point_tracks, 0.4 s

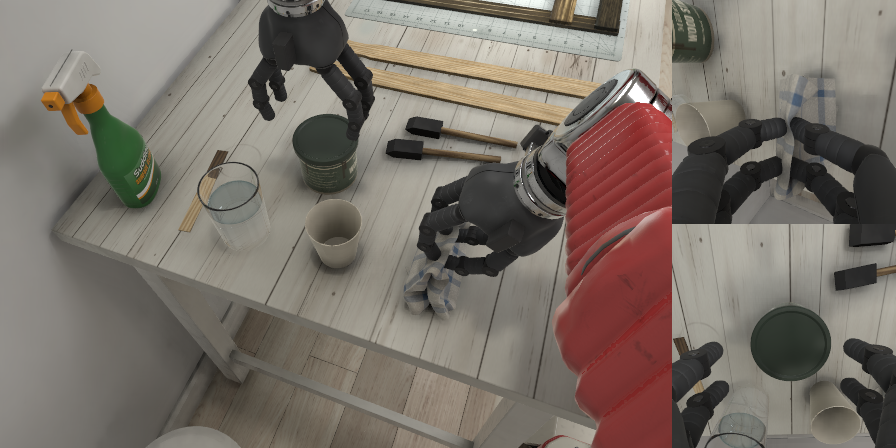R -26 -142 630, 8 56 83, 93 26 -27, 97, tips 18 -57 147, 18 56 147, -18 57 147, -18 -57 147. L 122 21 563, -36 35 87, 84 53 13, 0, tips 19 9 144, 18 -5 143, -18 -7 143, -18 7 144. Camera 561, -8 -56 -82
0: (300.7, 24.8, 0.531)
1: (272.2, 100.2, 0.646)
2: (357.7, 119.3, 0.614)
3: (0.018, -0.057, 0.147)
4: (0.018, 0.056, 0.147)
5: (-0.018, 0.057, 0.147)
6: (-0.018, -0.057, 0.147)
10: (516.3, 200.6, 0.459)
11: (451.7, 246.9, 0.564)
12: (437.3, 237.5, 0.561)
13: (0.019, 0.009, 0.144)
14: (0.018, -0.005, 0.143)
15: (-0.018, -0.007, 0.143)
16: (-0.018, 0.007, 0.144)

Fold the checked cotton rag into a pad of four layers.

0: (300.7, 24.9, 0.531)
1: (272.0, 100.3, 0.646)
2: (357.9, 119.4, 0.614)
4: (0.018, 0.057, 0.147)
10: (499.6, 186.2, 0.454)
11: (459.9, 247.3, 0.558)
12: (443.5, 239.4, 0.559)
13: (0.019, -0.018, 0.127)
14: (0.018, 0.030, 0.117)
15: (-0.018, 0.029, 0.117)
16: (-0.018, -0.030, 0.116)
